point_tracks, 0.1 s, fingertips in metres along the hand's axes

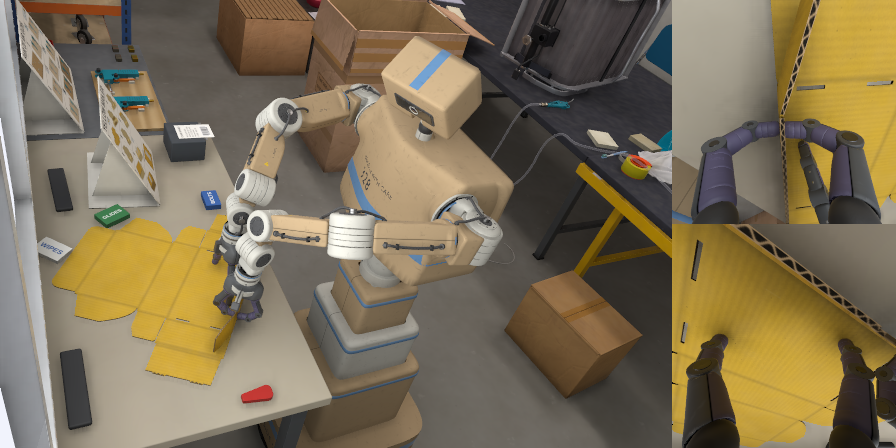R -294 145 1530, -29 76 58, 37 65 -67, 126, tips 0 -75 146, 0 74 147. L -248 229 1444, -30 73 62, -95 -31 -9, 0, tips 0 5 124, 0 -11 126. Base. Camera 1942, 21 -75 -62
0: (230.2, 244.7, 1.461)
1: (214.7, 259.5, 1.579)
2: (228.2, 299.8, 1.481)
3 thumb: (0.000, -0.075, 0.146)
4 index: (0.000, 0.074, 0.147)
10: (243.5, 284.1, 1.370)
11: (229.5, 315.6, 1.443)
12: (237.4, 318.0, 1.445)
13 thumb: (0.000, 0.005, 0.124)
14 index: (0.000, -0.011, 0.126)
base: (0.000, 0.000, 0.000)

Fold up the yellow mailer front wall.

0: (231.6, 247.1, 1.467)
1: (216.2, 263.0, 1.582)
2: (230.9, 300.7, 1.492)
3 thumb: (0.000, -0.068, 0.148)
4 index: (0.000, 0.071, 0.149)
10: (245.6, 283.9, 1.373)
11: (231.5, 315.5, 1.446)
12: (239.5, 317.7, 1.448)
13 thumb: (0.000, -0.004, 0.120)
14 index: (0.000, 0.011, 0.113)
